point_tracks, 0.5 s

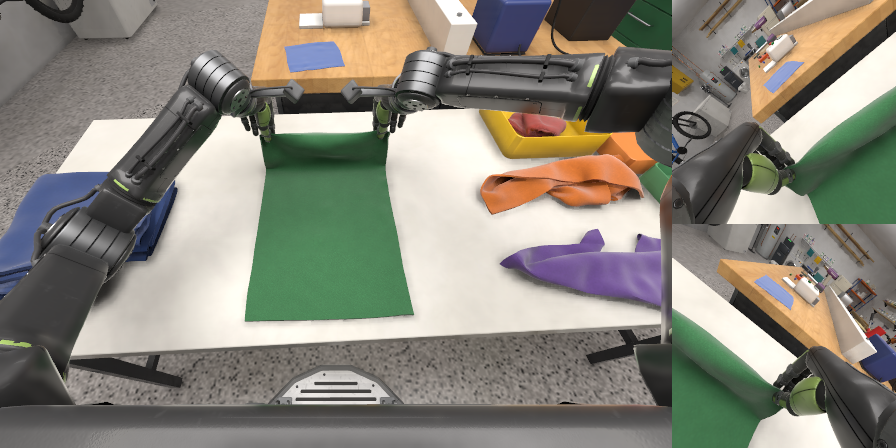R 99 -210 635, -1 46 89, -9 -89 46, 0, tips 16 38 126, 23 54 127, 4 53 127, -13 47 121, -28 48 110. L -150 -202 627, 0 46 89, -1 89 -46, 0, tips 15 -37 125, 22 -52 126, 4 -51 127, -13 -47 122, -27 -49 110. Base. Head 0 55. Camera 509, 0 -57 -82
0: (389.1, 80.3, 0.528)
1: (380.3, 132.3, 0.630)
2: (378.8, 125.6, 0.639)
3: (0.016, 0.038, 0.126)
4: (0.023, 0.054, 0.127)
5: (0.004, 0.053, 0.127)
6: (-0.013, 0.047, 0.121)
7: (-0.028, 0.048, 0.110)
10: (253.3, 82.1, 0.521)
11: (266.5, 134.6, 0.623)
12: (267.6, 127.9, 0.632)
13: (0.015, -0.037, 0.125)
14: (0.022, -0.052, 0.126)
15: (0.004, -0.051, 0.127)
16: (-0.013, -0.047, 0.122)
17: (-0.027, -0.049, 0.110)
base: (0.000, 0.000, 0.000)
head: (-0.001, 0.960)

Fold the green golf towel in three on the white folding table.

0: (396.1, 99.8, 0.489)
1: (384.5, 148.6, 0.595)
2: (383.0, 140.9, 0.603)
3: (0.016, 0.058, 0.119)
4: (0.020, 0.041, 0.122)
5: (0.004, 0.046, 0.123)
6: (-0.013, 0.047, 0.122)
7: (-0.028, 0.049, 0.110)
10: (247.1, 102.6, 0.482)
11: (263.0, 151.7, 0.589)
12: (264.1, 143.6, 0.597)
13: (0.017, -0.056, 0.119)
14: (0.020, -0.039, 0.121)
15: (0.004, -0.044, 0.123)
